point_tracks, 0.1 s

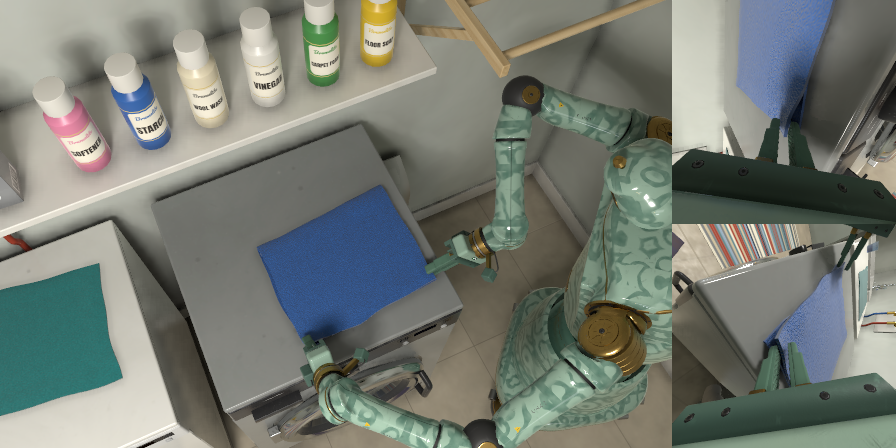R 230 106 1538, -74 46 49, -62 -20 -75, 13. L -61 271 1463, -35 -38 86, 26 84 48, 14. Camera 2305, -2 -45 -90
0: (475.0, 245.6, 1.479)
1: (435.5, 269.0, 1.551)
2: (428.4, 266.9, 1.526)
10: (325.9, 374.1, 1.360)
11: (310.1, 348.9, 1.471)
12: (306.0, 337.7, 1.455)

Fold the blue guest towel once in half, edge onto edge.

0: (476.0, 245.4, 1.479)
1: (436.5, 268.7, 1.550)
2: (429.4, 266.6, 1.525)
10: (326.1, 374.8, 1.359)
11: (310.3, 349.5, 1.470)
12: (306.1, 338.3, 1.454)
